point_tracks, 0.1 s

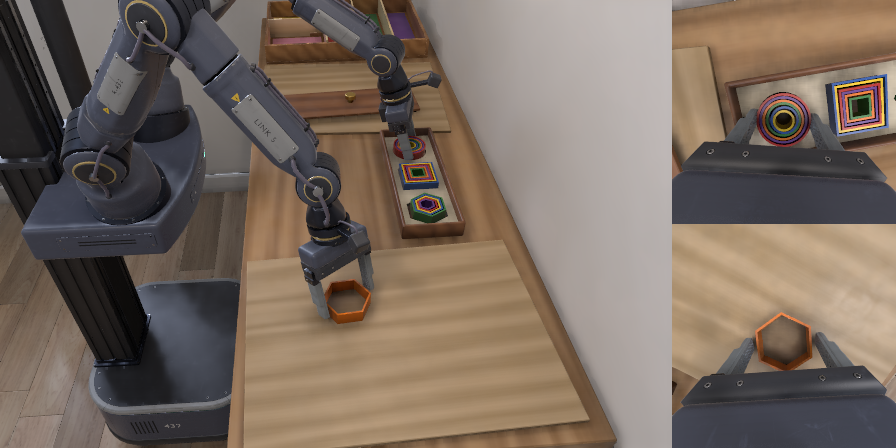R 17 124 931, 20 86 47, -78 43 -46, 89. L 172 -186 1267, 30 74 60, -19 66 -73, 74. Base. Camera 750, -1 -74 -67
0: (331.0, 235.6, 0.875)
1: (368.9, 279.9, 0.956)
2: (319.9, 311.1, 0.906)
10: (396.7, 98.2, 1.196)
11: (406.8, 154.8, 1.233)
12: (410.3, 132.6, 1.302)
base: (0.000, 0.000, 0.000)

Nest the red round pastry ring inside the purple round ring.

0: (330.3, 235.6, 0.875)
1: (364.5, 282.4, 0.952)
2: (324.5, 308.0, 0.911)
10: (396.7, 98.0, 1.196)
11: (406.6, 156.5, 1.228)
12: (410.6, 130.9, 1.307)
